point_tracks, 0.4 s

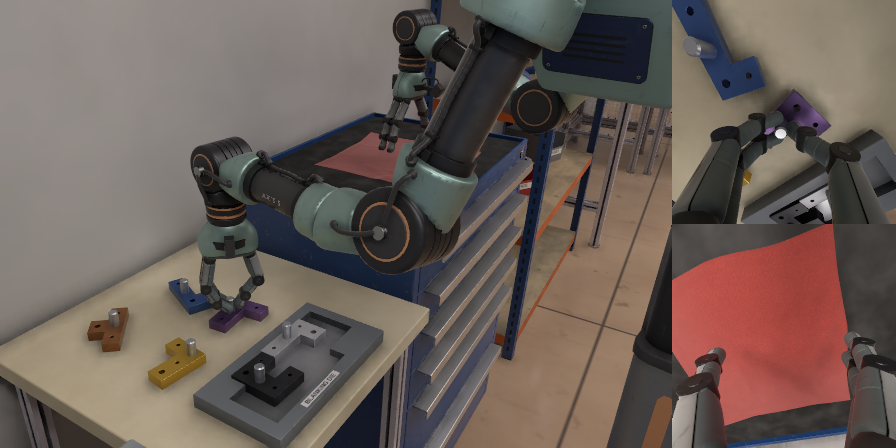R 159 -193 1299, -2 90 43, -68 31 -67, 126, tips 0 -75 146, 12 74 147, -12 74 147. L -168 125 943, -2 90 43, 97 -8 22, 1, tips 0 10 144, 12 -9 146, -12 -7 145. Base. Camera 1416, 2 -90 -43
0: (410.1, 82.1, 1.247)
1: (425.0, 129.7, 1.348)
2: (386.0, 143.4, 1.250)
3: (0.000, -0.075, 0.146)
4: (0.012, 0.074, 0.147)
5: (-0.012, 0.074, 0.147)
10: (226.8, 233.8, 0.892)
11: (237.9, 299.4, 0.946)
12: (224.7, 300.9, 0.941)
13: (0.000, 0.010, 0.144)
14: (0.012, -0.009, 0.146)
15: (-0.012, -0.007, 0.145)
base: (0.000, 0.000, 0.000)

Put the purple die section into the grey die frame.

0: (410.2, 82.0, 1.247)
1: (425.1, 129.7, 1.348)
2: (386.1, 143.4, 1.250)
10: (225.8, 220.6, 0.882)
11: (236.7, 287.6, 0.936)
12: (224.1, 289.0, 0.932)
13: (0.000, -0.005, 0.138)
14: (0.012, 0.002, 0.141)
15: (-0.012, 0.003, 0.141)
